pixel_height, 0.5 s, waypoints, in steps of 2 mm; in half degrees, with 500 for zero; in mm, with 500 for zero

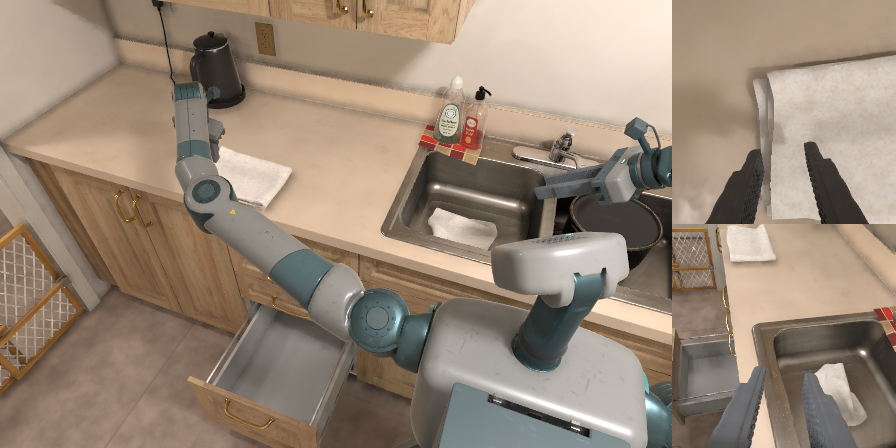R 415 627 717, -57 64 51, 67 0 74, 36. L -395 838 1125, -9 93 35, 92 20 -32, 40. Camera 1834, -1 71 70, 100 2 0

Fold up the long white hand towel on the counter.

R546186603 L201152516507496491500
